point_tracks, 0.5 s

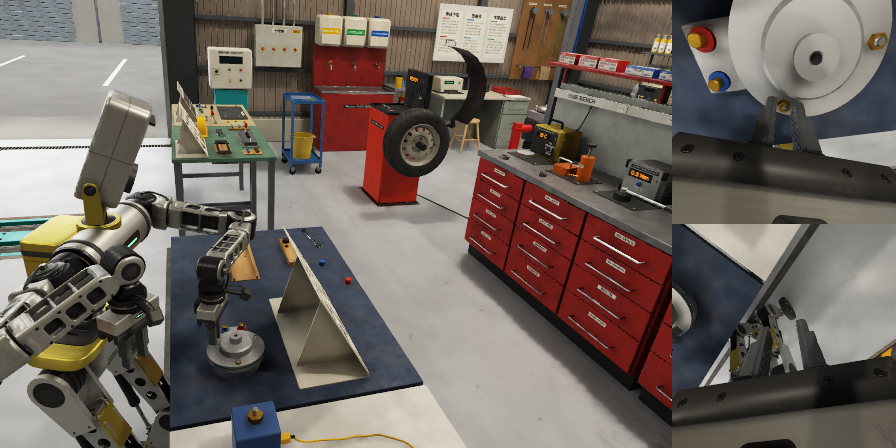R -399 264 950, -6 91 41, -39 35 -85, 29. L -323 301 1271, -6 91 41, -9 40 -91, 18. Base. Camera 886, 6 -91 -41
0: (127.6, 304.8, 0.901)
1: (143.5, 348.3, 0.971)
2: (124.9, 363.0, 0.929)
10: (211.6, 297.9, 1.222)
11: (211.1, 340.6, 1.253)
12: (215.8, 331.7, 1.288)
base: (0.000, 0.000, 0.000)

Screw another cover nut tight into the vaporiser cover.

0: (127.6, 304.9, 0.901)
1: (143.5, 348.5, 0.971)
2: (124.9, 363.2, 0.929)
10: (211.5, 297.8, 1.221)
11: (213.7, 340.5, 1.254)
12: (213.0, 331.6, 1.287)
